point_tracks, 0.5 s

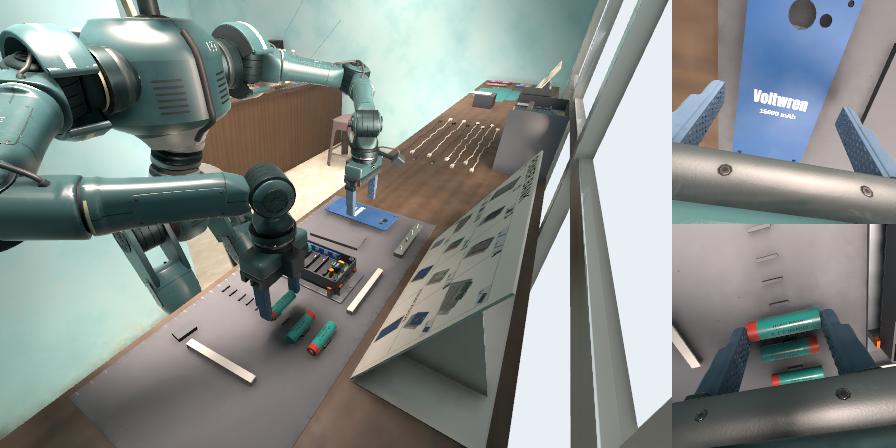R -96 128 556, -2 84 55, 52 -46 72, 64. L 68 -58 860, -1 84 55, -55 45 -70, 100. Base. Camera 462, 2 -84 -54
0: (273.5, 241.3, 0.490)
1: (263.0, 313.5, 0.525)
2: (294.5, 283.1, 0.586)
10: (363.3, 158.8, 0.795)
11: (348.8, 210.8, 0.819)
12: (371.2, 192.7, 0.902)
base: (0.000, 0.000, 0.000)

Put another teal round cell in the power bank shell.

0: (292.2, 197.3, 0.536)
1: (282.2, 265.6, 0.573)
2: (308.1, 243.3, 0.630)
10: (363.3, 158.8, 0.795)
11: (348.8, 210.7, 0.819)
12: (371.1, 192.7, 0.902)
